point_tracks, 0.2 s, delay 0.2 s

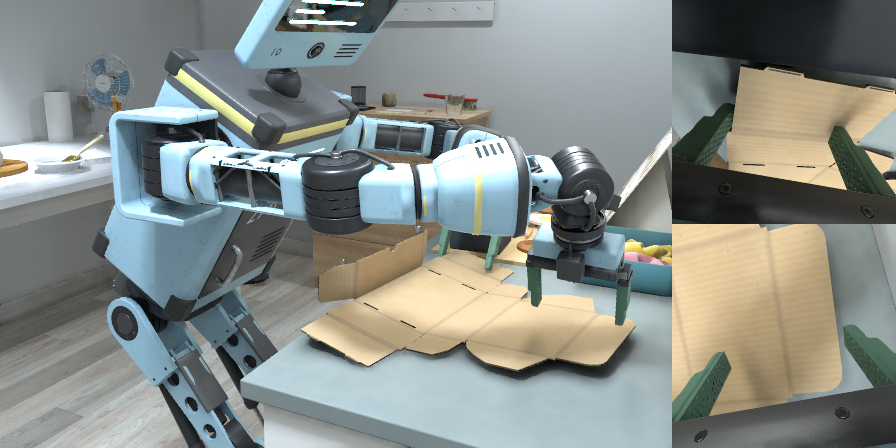R 349 118 964, 18 83 53, 83 16 -53, 107. L 258 70 1335, -25 96 -9, 83 16 -54, 90. Base. Camera 447, 1 -96 -27
0: (577.0, 236.3, 0.901)
1: (532.5, 295.0, 0.998)
2: (623.0, 314.6, 0.930)
10: (477.8, 200.2, 1.346)
11: (490.2, 263.2, 1.305)
12: (439.0, 252.8, 1.364)
base: (0.000, 0.000, 0.000)

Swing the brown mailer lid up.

0: (577.1, 236.5, 0.901)
1: (532.6, 295.1, 0.998)
2: (623.0, 314.7, 0.930)
10: (477.4, 204.4, 1.347)
11: (489.8, 267.6, 1.308)
12: (438.6, 256.7, 1.366)
